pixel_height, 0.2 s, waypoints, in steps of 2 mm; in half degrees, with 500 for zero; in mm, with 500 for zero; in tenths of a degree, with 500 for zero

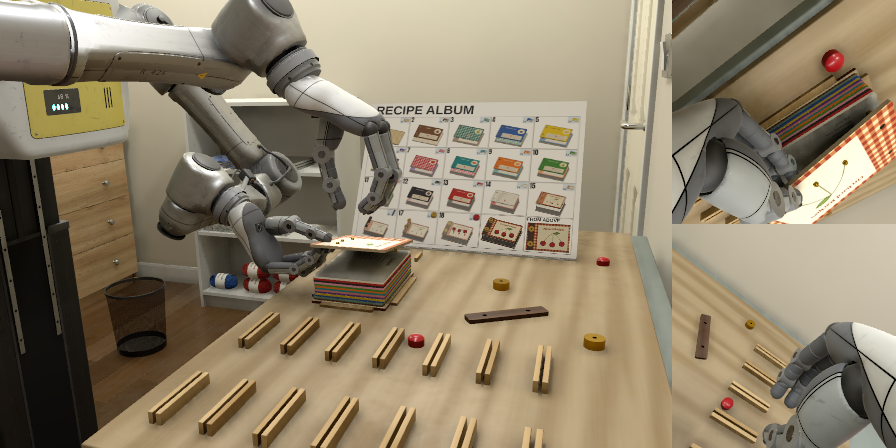R 18 153 712, 0 100 0, 93 0 -36, 24, tips 15 30 134, 25 71 136, 6 71 135, -12 71 132. L -29 266 905, 93 -7 -35, -4 -100 8, 0, tips 17 -41 134, 25 -57 136, 6 -56 134, -12 -53 132. Base. Camera 1198, -1 25 97, 100 4 0

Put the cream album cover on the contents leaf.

R355197522500500500499t500500500r500500499 L322244466496500501500t499484494i497512495m501502499r500503498 B500500500
